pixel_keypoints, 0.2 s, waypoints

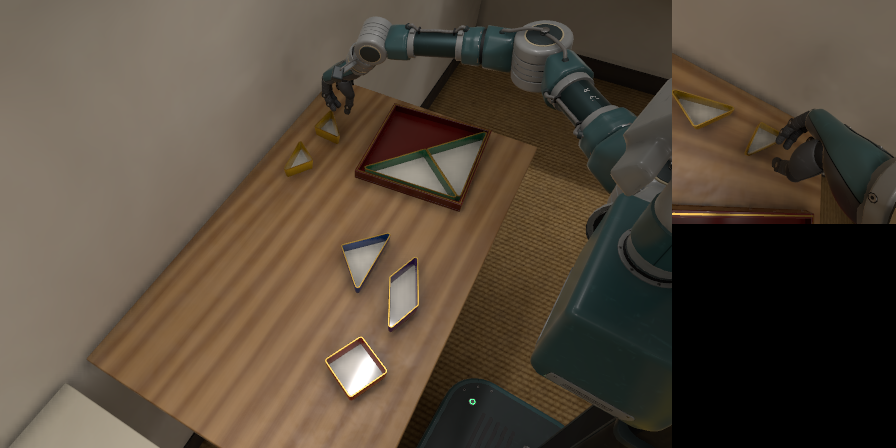R 13 -283 1217, 12 64 76, -76 -44 49, 20, tips 15 30 125, 24 65 125, 6 64 125, -10 40 66, -21 39 60. Camera 908, -3 -59 -81

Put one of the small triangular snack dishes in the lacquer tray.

R485260510497327513486320509t500500500i500500500m500500500r500500499l500500500
